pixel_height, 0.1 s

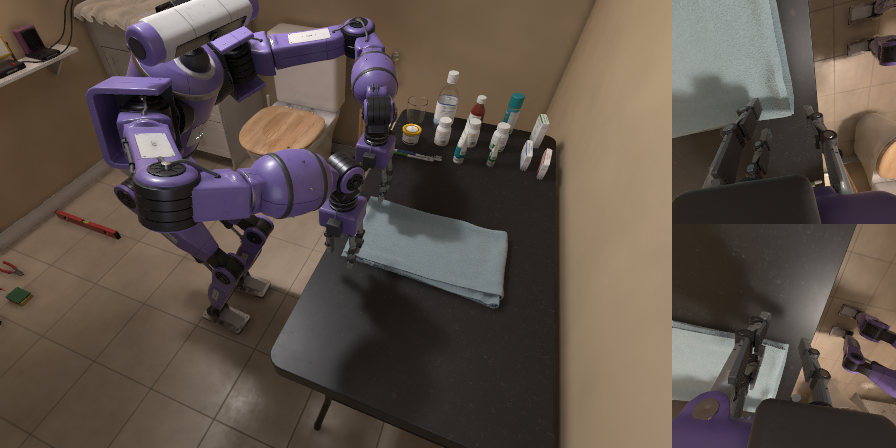R 15 738 615, 0 100 0, -92 0 38, 50. L 108 735 852, 2 100 -1, -93 2 38, 56. Camera 833, 0 72 69, 100 0 0

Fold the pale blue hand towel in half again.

R341249095500500500500 L374182100501500502499
